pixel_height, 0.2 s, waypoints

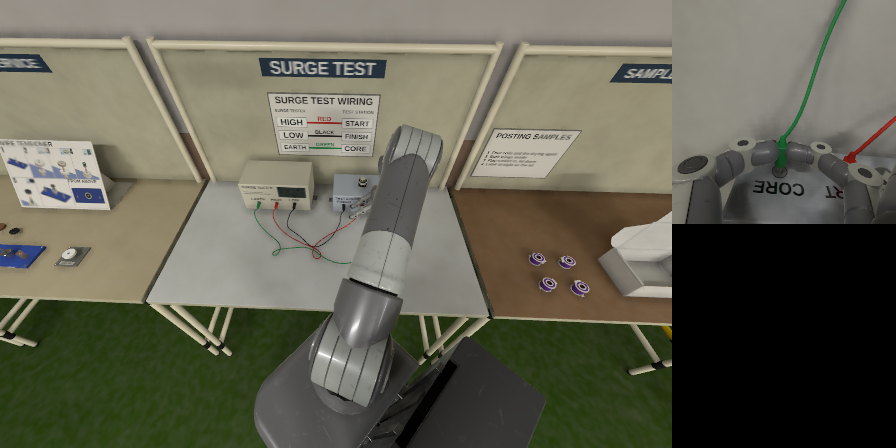R 192 853 783, -1 99 13, -100 0 -2, 6, tips 0 -18 157, 30 126 155, 0 12 160, -30 119 162. Base. Head -45 50. Camera 895, 0 77 64, 100 0 0

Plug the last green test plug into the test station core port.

R379212041500501500502t500498500i500500500m500501500r500502500 B500500500 E500500
